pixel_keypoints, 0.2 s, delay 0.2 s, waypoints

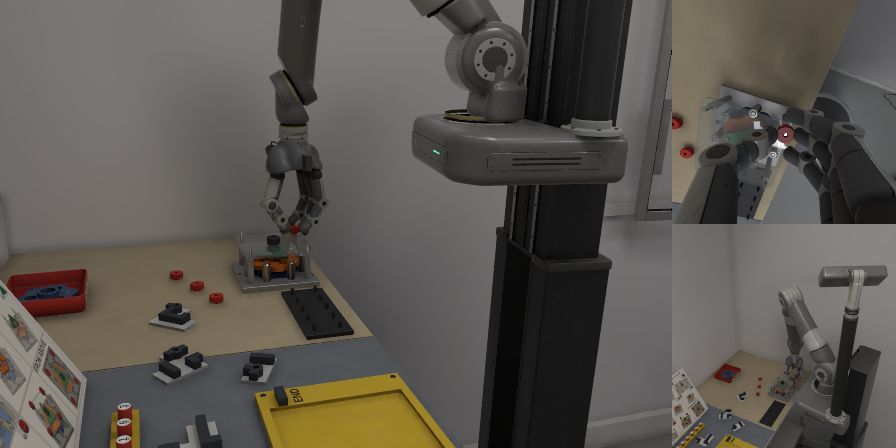R -90 -4 1346, -2 96 27, 84 -13 52, 19, tips 0 -20 176, 30 10 176, 0 22 179, -30 11 176. Base. Camera 467, 2 -96 -28

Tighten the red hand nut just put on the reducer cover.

R457412500451495511462497490t500509497i500501500m500489496r500500500 B500500500
